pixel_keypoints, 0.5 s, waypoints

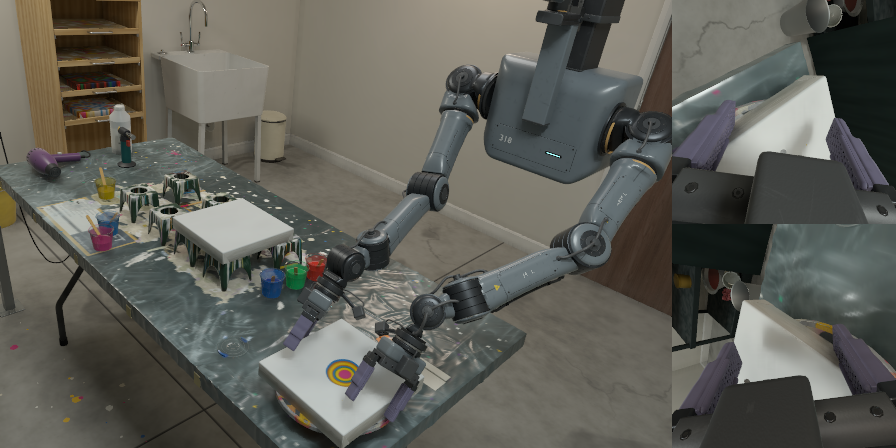R -91 260 1208, -55 83 -10, 5 15 99, 94. L 71 350 1070, -54 84 -10, -75 -53 -39, 94. Base. Camera 1628, 11 -89 -45

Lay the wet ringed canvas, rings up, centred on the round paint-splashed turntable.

R485589501452659500460658500 L575679487519739486561773491 B500500500
